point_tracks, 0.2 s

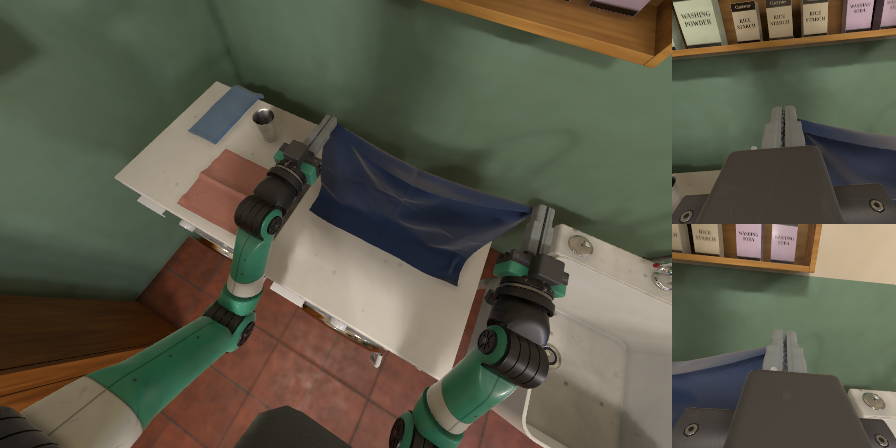R 359 -17 389, 48 -82 32, 88 45 -17, 2. L -14 -209 464, 49 -81 32, 87 45 -18, 2. Base. Camera 669, 0 -36 -93
0: (527.5, 274.4, 0.350)
1: (535.2, 210.2, 0.391)
2: (548.4, 215.8, 0.387)
10: (296.9, 164.2, 0.425)
11: (332.9, 124.0, 0.462)
12: (323.8, 120.1, 0.466)
base: (0.000, 0.000, 0.000)

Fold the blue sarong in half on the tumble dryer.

0: (519.7, 258.8, 0.387)
1: (521.8, 204.0, 0.438)
2: (535.2, 209.7, 0.434)
10: (308.1, 159.4, 0.462)
11: (340.1, 126.5, 0.509)
12: (332.3, 123.1, 0.513)
